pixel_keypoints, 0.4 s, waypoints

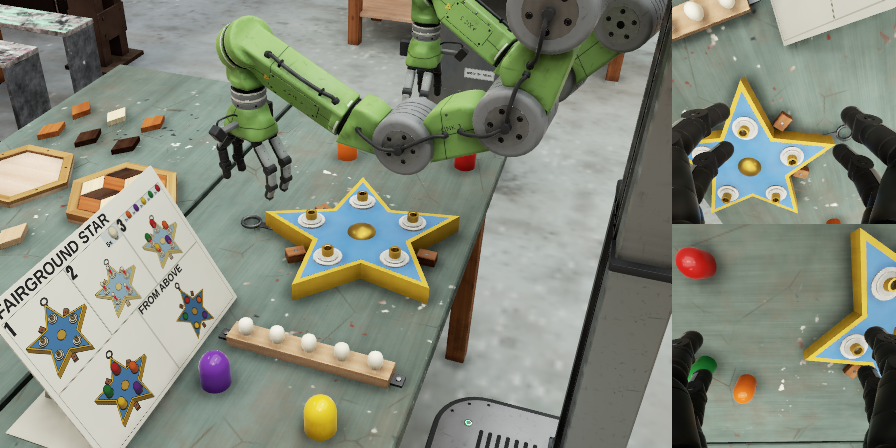R 186 -264 1637, 0 82 57, -34 53 -78, 126, tips 18 -74 147, 18 74 147, -18 74 147, -18 -74 147. L -146 -83 1355, 0 82 57, -77 -37 52, 90, tips 18 54 147, 18 -52 147, -18 -53 147, -18 53 147. Base. Camera 941, 0 -82 -57

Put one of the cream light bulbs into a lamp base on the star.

R587239500592298500575339500 L416370485391451475451467496t500499500i500498499m500499499r500501499 B500500500
